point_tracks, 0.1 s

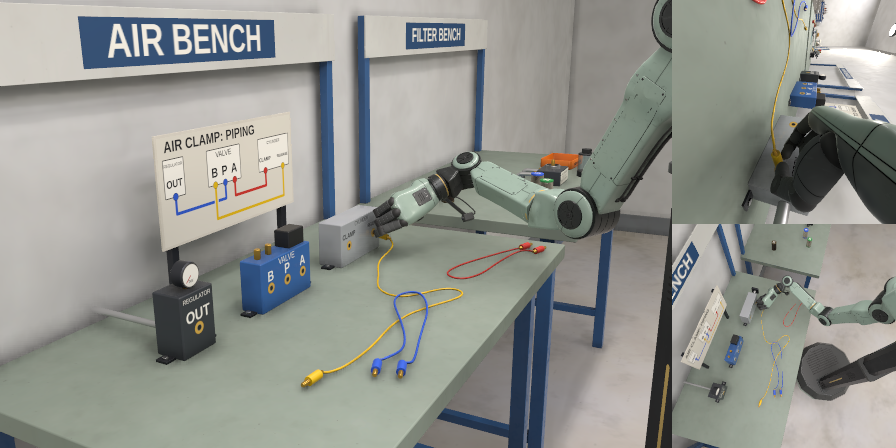R 99 20 1638, -71 46 52, -49 20 -85, 1, tips 23 39 129, 25 65 130, 8 54 76, -14 52 67. Base. Camera 500, -2 -96 -26
0: (415.3, 207.3, 1.575)
1: (378.4, 230.3, 1.647)
2: (374.5, 232.2, 1.629)
3: (0.023, 0.039, 0.129)
4: (0.025, 0.065, 0.130)
5: (0.008, 0.054, 0.076)
6: (-0.014, 0.052, 0.067)
base: (0.000, 0.000, 0.000)

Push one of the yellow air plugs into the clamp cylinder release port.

0: (414.6, 207.3, 1.576)
1: (377.6, 230.3, 1.647)
2: (373.9, 232.0, 1.630)
3: (0.024, 0.051, 0.124)
4: (0.027, 0.055, 0.125)
6: (-0.014, 0.051, 0.068)
